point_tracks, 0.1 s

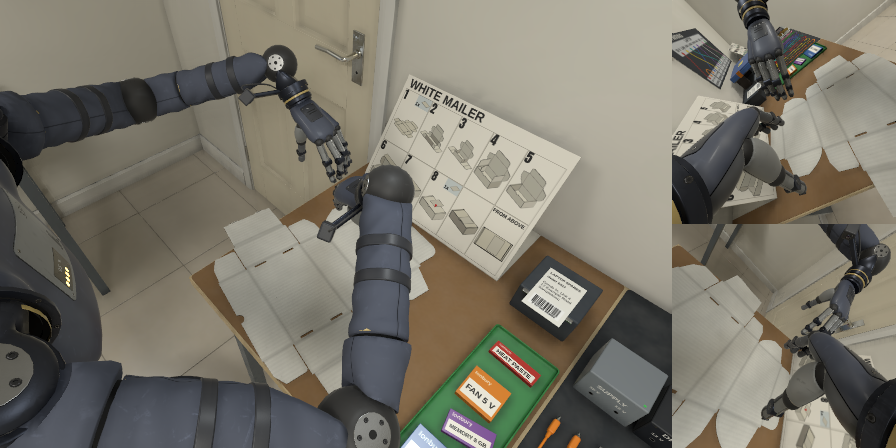R 42 -3 806, 20 52 83, -55 -64 54, 96, tips 15 -10 124, 21 104 125, 4 105 125, -12 104 122, -28 102 103. L -40 -127 918, 8 73 68, -68 -46 57, 96, tips 15 9 124, 21 -102 125, 4 -103 125, -12 -103 122, -28 -102 104. Base. Camera 1569, 1 -67 -75
0: (345.8, 183.7, 0.707)
1: (374.9, 241.3, 0.775)
2: (339.9, 202.8, 0.837)
3: (0.015, -0.010, 0.124)
4: (0.021, 0.104, 0.125)
5: (0.004, 0.105, 0.125)
6: (-0.012, 0.104, 0.122)
7: (-0.028, 0.102, 0.103)
10: (310.5, 115.5, 0.836)
11: (300.0, 155.3, 0.951)
12: (334.9, 175.5, 0.885)
13: (0.015, 0.009, 0.124)
14: (0.021, -0.102, 0.125)
15: (0.004, -0.103, 0.125)
16: (-0.012, -0.103, 0.122)
17: (-0.028, -0.102, 0.104)
base: (0.000, 0.000, 0.000)

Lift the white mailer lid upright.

0: (359.6, 194.3, 0.749)
1: (384.0, 245.8, 0.821)
2: (353.7, 212.7, 0.876)
3: (0.015, -0.005, 0.125)
4: (0.021, 0.098, 0.126)
5: (0.004, 0.098, 0.125)
6: (-0.012, 0.099, 0.122)
7: (-0.028, 0.099, 0.105)
10: (320.5, 124.0, 0.866)
11: (312.1, 163.3, 0.974)
12: (340.1, 179.6, 0.920)
13: (0.015, -0.004, 0.124)
14: (0.021, -0.090, 0.125)
15: (0.004, -0.091, 0.125)
16: (-0.012, -0.091, 0.122)
17: (-0.028, -0.095, 0.107)
